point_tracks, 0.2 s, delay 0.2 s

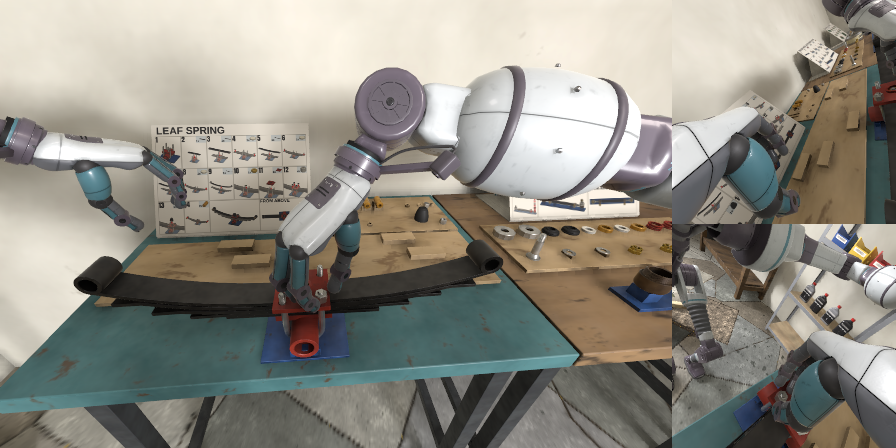R -21 93 374, 0 85 53, -83 29 -47, 22, tips 22 37 153, 34 79 154, 9 79 154. L -335 -26 483, 18 73 66, -69 57 -45, 57, tips 21 -19 153, 30 -97 155, 6 -96 155. Base. Head -4 31. Camera 396, 0 -86 -52
0: (317.7, 215.4, 0.311)
1: (332.5, 281.7, 0.384)
2: (307.7, 293.4, 0.364)
3: (0.022, 0.037, 0.153)
4: (0.034, 0.079, 0.154)
5: (0.009, 0.079, 0.154)
10: (106.2, 149.8, 0.404)
11: (134.0, 220.6, 0.465)
12: (175.3, 197.9, 0.500)
13: (0.021, -0.019, 0.153)
14: (0.030, -0.097, 0.155)
15: (0.006, -0.096, 0.155)
base: (0.000, 0.000, 0.000)
head: (-0.070, 0.542)

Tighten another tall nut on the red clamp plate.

0: (316.5, 218.4, 0.314)
1: (322.8, 280.1, 0.393)
2: (316.8, 301.1, 0.358)
4: (0.035, 0.080, 0.154)
10: (106.0, 150.2, 0.404)
11: (134.0, 220.9, 0.466)
12: (175.1, 198.3, 0.500)
